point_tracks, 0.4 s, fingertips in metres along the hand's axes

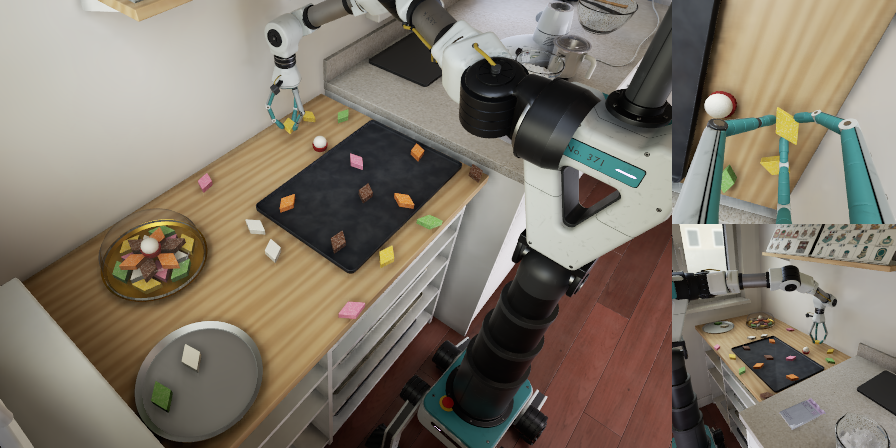R -141 -308 1448, -1 67 74, -67 -56 50, 33, tips 0 -20 199, 21 11 199, -21 12 199. Base. Camera 915, 0 -67 -74
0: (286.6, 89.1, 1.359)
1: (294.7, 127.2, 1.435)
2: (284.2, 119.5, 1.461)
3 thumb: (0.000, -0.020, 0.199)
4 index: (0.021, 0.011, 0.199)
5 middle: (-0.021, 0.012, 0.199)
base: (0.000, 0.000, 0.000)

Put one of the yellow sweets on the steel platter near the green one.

0: (279.8, 95.3, 1.271)
1: (288.0, 134.0, 1.352)
2: (278.2, 129.1, 1.367)
3 thumb: (0.000, -0.018, 0.198)
4 index: (0.011, 0.010, 0.196)
5 middle: (-0.012, 0.011, 0.197)
base: (0.000, 0.000, 0.001)
